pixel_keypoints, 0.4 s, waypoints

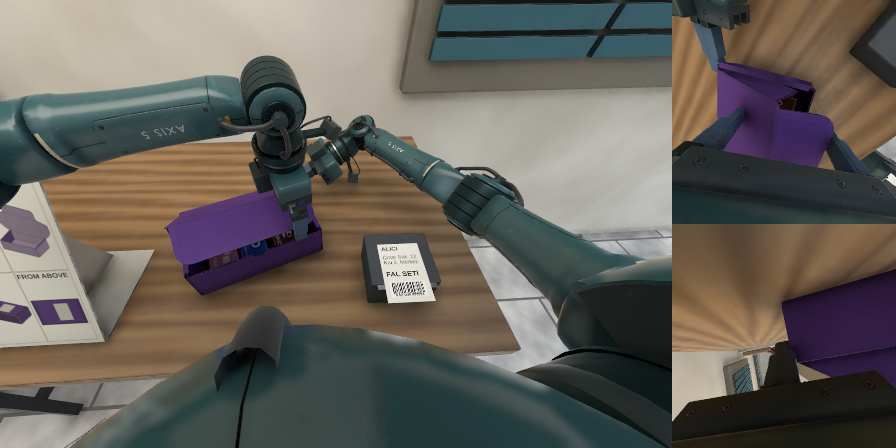R -109 -100 604, -83 53 16, 33 71 -62, 0. L -85 -30 444, -8 51 86, 42 80 -43, 107. Base. Head -14 49. Camera 1230, 0 -66 -75

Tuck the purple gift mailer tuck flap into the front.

R495396501454434500456441500 L445411555462515557440440538 B500500500
